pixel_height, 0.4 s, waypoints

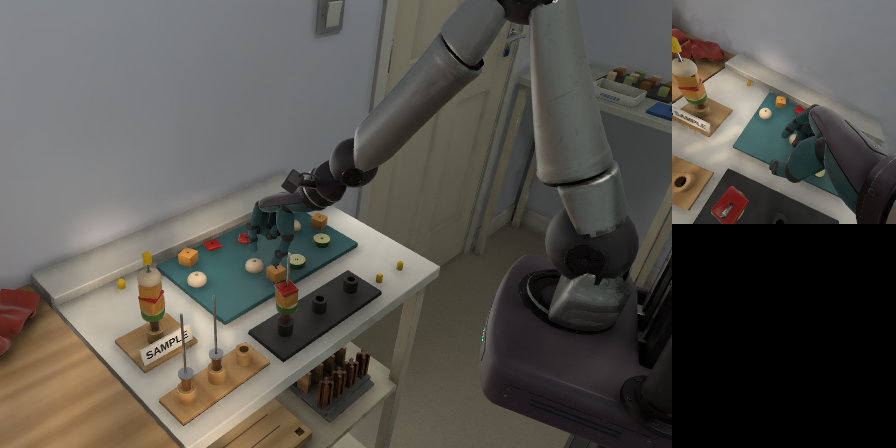R -70 596 803, -19 95 -24, -76 1 65, 24, tips 15 20 125, 15 74 125, 7 43 74, -10 40 66, -21 39 59. Camera 710, 5 55 83, 100 -9 0

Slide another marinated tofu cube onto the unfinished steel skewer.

R192241062500463502499t500500500i500500500m500500500r500500500l500500500
